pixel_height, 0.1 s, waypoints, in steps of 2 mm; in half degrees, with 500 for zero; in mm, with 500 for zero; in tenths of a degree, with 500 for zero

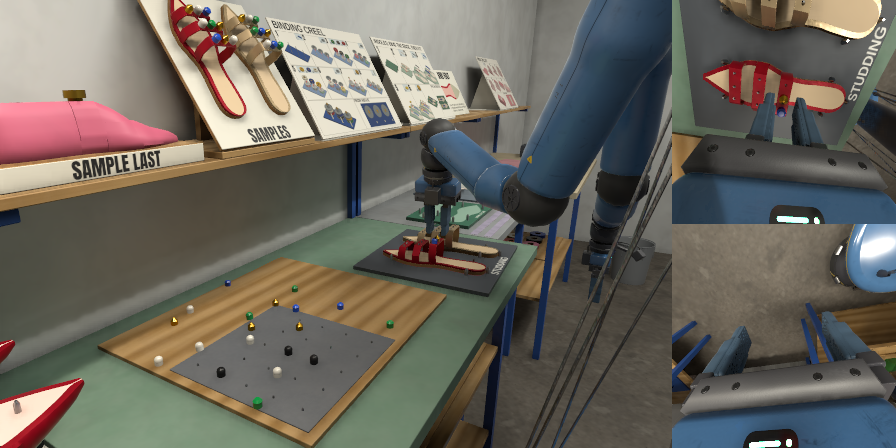R 745 564 1224, 0 100 0, -53 0 -85, 94. L 240 320 1052, 8 98 16, 87 1 -50, 25. Base. Camera 1243, 0 28 96, 100 0 0

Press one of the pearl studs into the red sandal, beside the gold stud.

R595290340 L419237461500487500500 B499500500
